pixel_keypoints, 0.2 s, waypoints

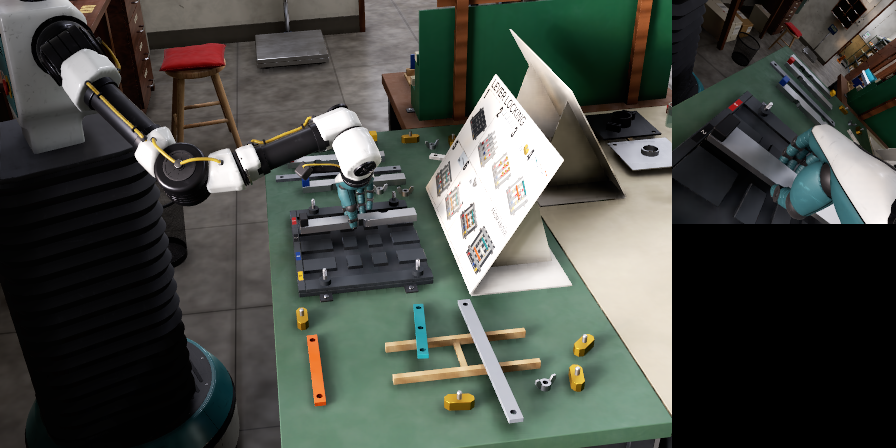R 31 -11 1641, 11 85 51, -14 -49 86, 24, tips 14 29 124, 19 67 125, 4 67 125, -13 67 122, -28 63 109. Base. Camera 877, -5 -86 -51

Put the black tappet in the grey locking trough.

R505413499514495502511485494t503540480i501474490m501487495r501494498 B500500500
